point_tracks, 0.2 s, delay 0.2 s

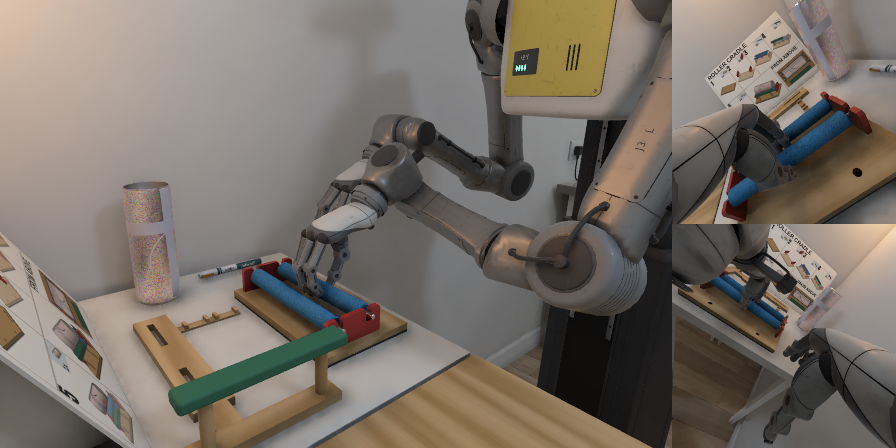R 33 5 935, -8 97 23, -81 6 -58, 104, tips 9 -10 133, 25 112 135, 7 113 135, -11 113 131. L -29 101 720, -16 98 14, 79 4 61, 22, tips 15 -31 134, 25 -69 136, 7 -70 135, -11 -69 131. Base. Camera 351, 1 -96 -28
0: (355.5, 169.9, 0.907)
1: (372.1, 223.7, 0.970)
2: (326.5, 227.6, 0.899)
3: (0.009, -0.010, 0.133)
4: (0.025, 0.112, 0.135)
5: (0.007, 0.113, 0.135)
6: (-0.011, 0.113, 0.131)
10: (328.8, 212.6, 0.703)
11: (327.9, 283.0, 0.733)
12: (307.1, 284.2, 0.707)
13: (0.015, -0.031, 0.134)
14: (0.025, -0.069, 0.136)
15: (0.007, -0.070, 0.135)
16: (-0.011, -0.069, 0.131)
base: (0.000, 0.000, 0.000)

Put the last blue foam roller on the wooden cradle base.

10: (328.8, 214.8, 0.704)
11: (324.4, 285.2, 0.729)
12: (310.9, 286.0, 0.713)
13: (0.016, -0.059, 0.124)
14: (0.023, -0.053, 0.130)
15: (0.006, -0.063, 0.132)
16: (-0.011, -0.064, 0.129)
